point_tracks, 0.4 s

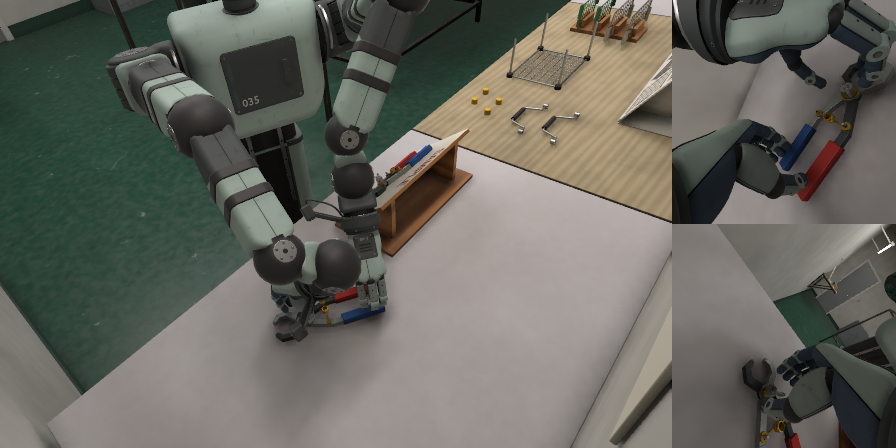R -65 148 772, 11 70 71, -77 -39 50, 35, tips 12 15 104, 17 63 105, 3 64 105, -10 64 102. L 50 118 799, 12 70 70, -15 -68 71, 34, tips 13 -16 104, 18 -61 105, 3 -63 105, -10 -63 102. Base. Camera 675, -11 -71 -69
0: (282.4, 266.1, 0.687)
1: (308.2, 319.7, 0.758)
2: (284.0, 303.6, 0.786)
3: (0.012, 0.015, 0.104)
4: (0.017, 0.063, 0.105)
5: (0.003, 0.064, 0.105)
6: (-0.010, 0.064, 0.102)
10: (358.1, 245.0, 0.715)
11: (360.7, 279.4, 0.818)
12: (366.9, 304.1, 0.780)
13: (0.013, -0.016, 0.104)
14: (0.018, -0.061, 0.105)
15: (0.003, -0.063, 0.105)
16: (-0.010, -0.063, 0.102)
base: (0.000, 0.000, 0.000)

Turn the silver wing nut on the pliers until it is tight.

0: (282.9, 266.3, 0.687)
1: (308.4, 319.9, 0.758)
2: (284.4, 303.9, 0.786)
3: (0.013, 0.016, 0.104)
4: (0.017, 0.064, 0.105)
10: (359.2, 247.0, 0.719)
11: (364.0, 280.5, 0.823)
12: (364.9, 305.9, 0.784)
13: (0.013, -0.015, 0.105)
14: (0.018, -0.062, 0.105)
